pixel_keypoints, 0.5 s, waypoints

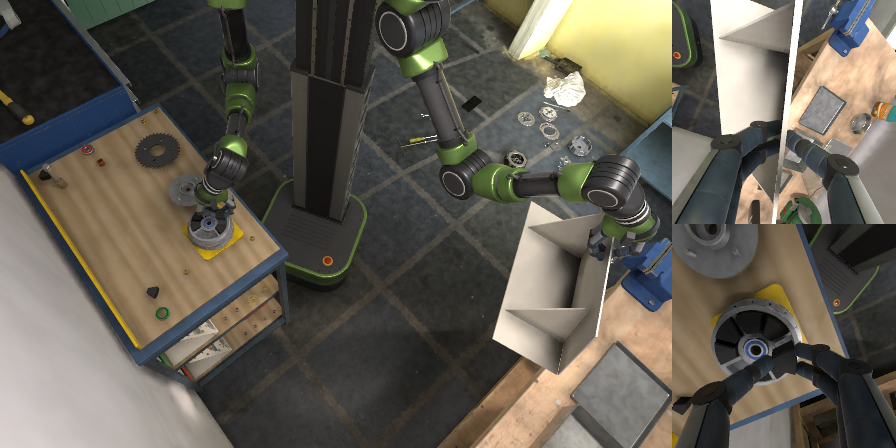R -355 -35 1331, -5 44 90, 94 -27 19, 21, tips 0 -19 145, 12 19 147, -12 19 147. L 584 62 948, 14 52 84, 90 28 -32, 0, tips 0 6 145, 12 -7 146, -12 -8 146. Base. Camera 2176, 7 -44 -89

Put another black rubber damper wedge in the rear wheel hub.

R376457512380487513389484510t500512495i500490497m500490496 L791497499t500478488i500521488m500521489 B500499500
